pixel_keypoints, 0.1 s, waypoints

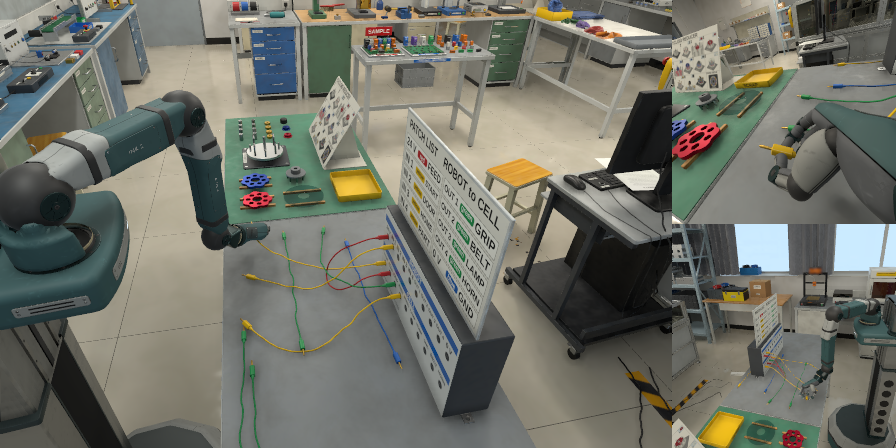R -266 23 1397, -24 5 97, 97 -6 25, 2, tips 18 34 106, 18 57 107, 7 45 63. Base. Camera 889, 1 -81 -58

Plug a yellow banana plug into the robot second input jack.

R420507491416509492420509491t501509495i501490495m500500500 B500500500
